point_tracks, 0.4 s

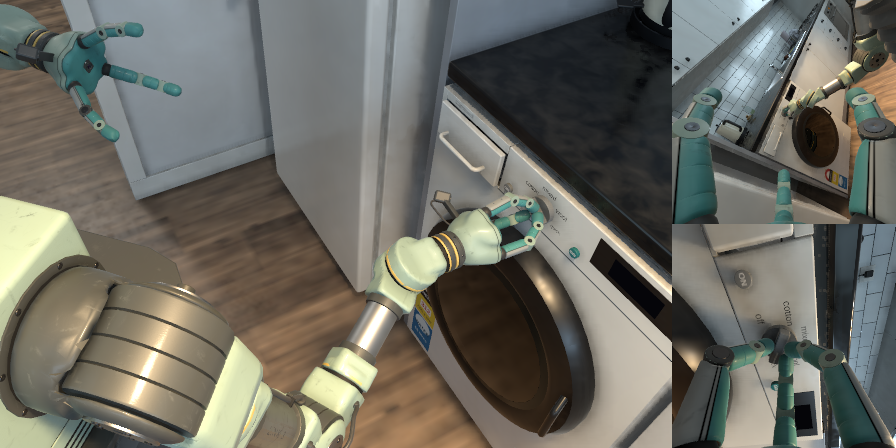R 312 -15 953, 89 -35 31, 30 -8 -95, 11, tips 0 -22 146, 9 4 146, -6 6 145. L -276 -196 840, 91 36 -23, -41 87 -27, 142, tips 0 82 147, 71 -41 147, -71 -41 147. Camera 1505, -1 -67 -75
0: (468.9, 240.3, 0.916)
1: (524.6, 214.6, 0.967)
2: (536.2, 212.7, 0.938)
3: (0.000, -0.022, 0.146)
4: (0.009, 0.004, 0.146)
5: (-0.006, 0.006, 0.145)
10: (71.0, 59.4, 0.867)
11: (109.7, 131.9, 0.818)
12: (167.4, 39.2, 0.862)
13: (0.000, 0.082, 0.147)
14: (0.071, -0.041, 0.147)
15: (-0.071, -0.041, 0.147)

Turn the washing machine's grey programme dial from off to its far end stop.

0: (454.7, 256.7, 0.887)
1: (505.8, 230.3, 0.957)
2: (531.8, 226.8, 0.892)
3: (0.000, -0.034, 0.146)
4: (0.025, 0.013, 0.146)
5: (-0.026, 0.015, 0.146)
10: (70.9, 59.4, 0.867)
11: (109.7, 131.9, 0.818)
12: (167.3, 39.1, 0.862)
